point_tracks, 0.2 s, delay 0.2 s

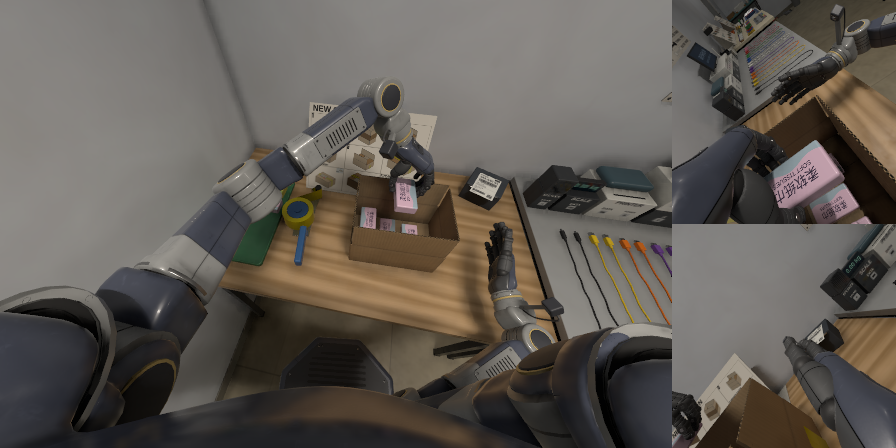R 348 44 576, -64 -64 43, 77 -53 36, 29, tips 55 104 75, 26 143 96, 5 153 102, -18 145 97, -40 123 85. L 180 -88 576, -6 58 81, -99 -16 4, 46, tips 15 -15 124, 22 -76 126, 4 -76 125, -13 -76 121, -28 -71 109. Base. Head 3 56. Camera 1436, 0 -56 -83
0: (516.3, 274.5, 0.524)
1: (464.9, 245.5, 0.567)
2: (475.6, 234.8, 0.585)
3: (0.055, 0.104, 0.075)
4: (0.026, 0.143, 0.096)
5: (0.005, 0.153, 0.102)
6: (-0.018, 0.145, 0.097)
7: (-0.040, 0.123, 0.085)
10: (422.6, 149.4, 0.478)
11: (392.1, 186.9, 0.577)
12: (418.0, 190.8, 0.574)
13: (0.015, -0.015, 0.124)
14: (0.022, -0.076, 0.126)
15: (0.004, -0.076, 0.125)
16: (-0.013, -0.076, 0.121)
17: (-0.028, -0.071, 0.109)
base: (0.000, 0.000, 0.000)
head: (0.060, 0.978)

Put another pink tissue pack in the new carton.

0: (516.3, 274.5, 0.524)
1: (464.9, 245.4, 0.567)
2: (475.5, 234.7, 0.585)
4: (0.027, 0.144, 0.097)
6: (-0.017, 0.145, 0.098)
7: (-0.040, 0.123, 0.086)
10: (418.7, 159.3, 0.500)
11: (392.8, 194.2, 0.599)
12: (412.1, 197.2, 0.597)
13: (0.017, -0.039, 0.119)
14: (0.021, -0.062, 0.123)
15: (0.004, -0.069, 0.124)
16: (-0.013, -0.073, 0.121)
